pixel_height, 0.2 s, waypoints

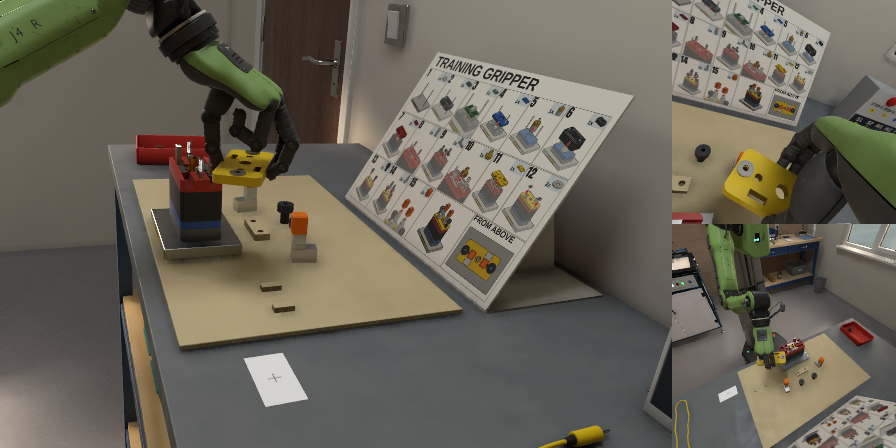R -86 190 670, 1 100 8, 100 0 -5, 48, tips 15 13 124, 24 76 125, 6 77 125, -10 43 56. Base. Camera 340, 3 36 93, 100 -9 0

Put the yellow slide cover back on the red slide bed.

R213138160500470501486t502527494i499486497m500485496r500500500 B500500499
